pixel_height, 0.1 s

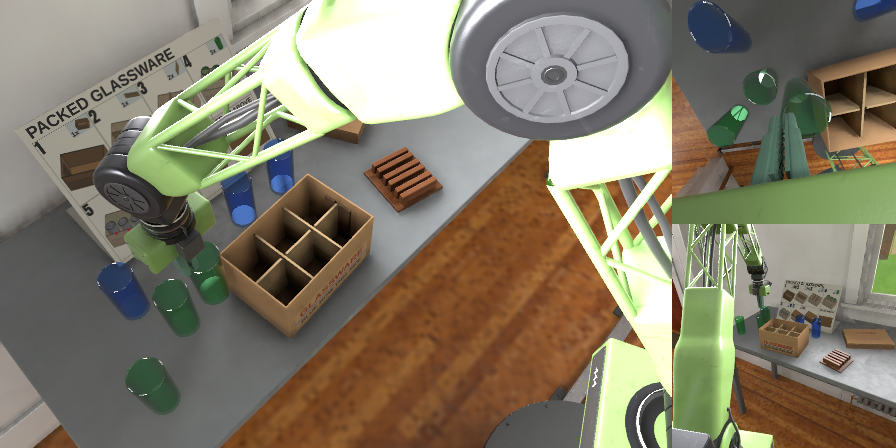R -216 724 404, -1 100 0, 63 0 77, 5. Base. Camera 907, 1 83 56, 100 -1 0

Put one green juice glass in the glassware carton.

R187267190500500500495 B500500500
